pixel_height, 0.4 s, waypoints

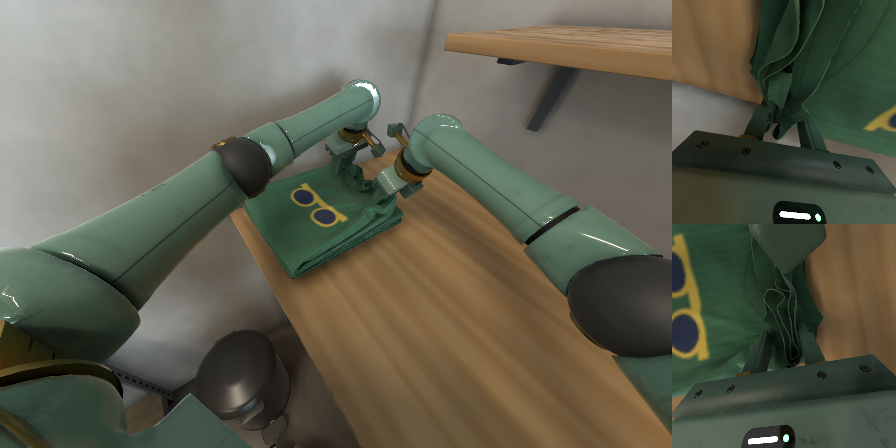R 114 338 452, -24 86 45, 81 -7 58, 38. L 17 338 594, -15 93 35, -81 8 -58, 38. Base. Head 28 44. Camera 422, 0 69 72, 100 0 0

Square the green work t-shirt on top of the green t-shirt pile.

R397187082516500479500 L355160082515500479500 B500500500 E500500
